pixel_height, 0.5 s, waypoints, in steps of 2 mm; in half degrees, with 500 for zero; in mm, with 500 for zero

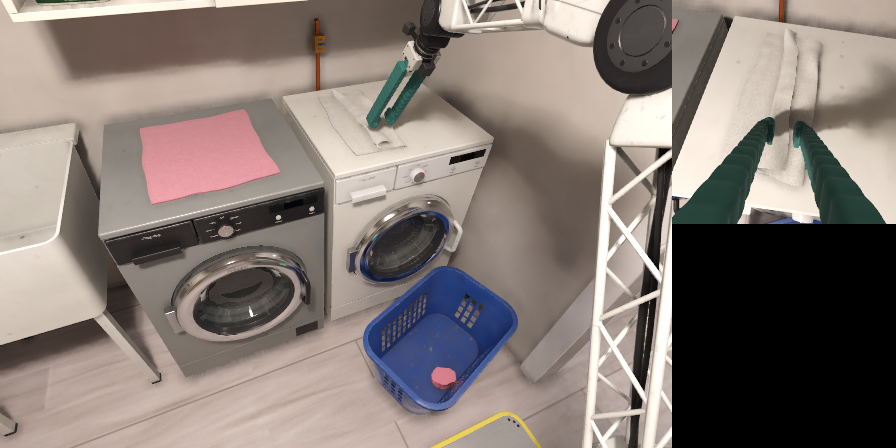R 166 591 1103, -21 86 46, 91 0 41, 36. Camera 1518, 2 70 71, 100 -3 0

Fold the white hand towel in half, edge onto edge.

R382127445499499499492
